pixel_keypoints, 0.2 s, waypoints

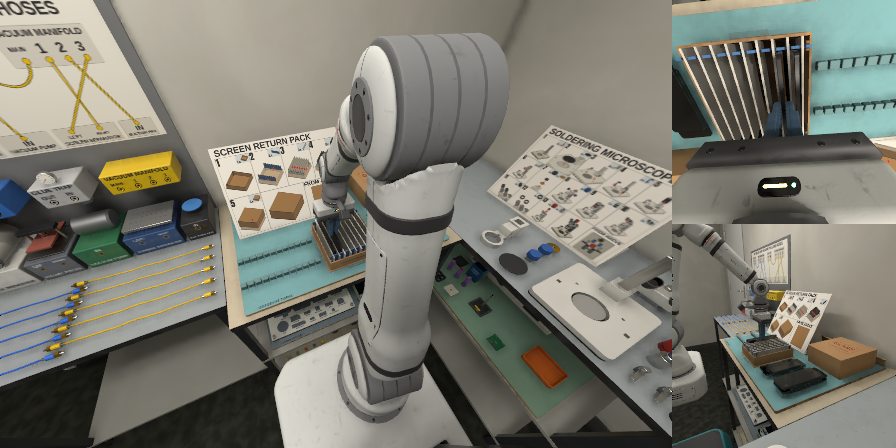R -10 20 704, -3 70 71, -92 26 -29, 6. Base. Head -23 46. Camera 612, 0 -69 -72

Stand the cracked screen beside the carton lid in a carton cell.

R497467507499509504493511508
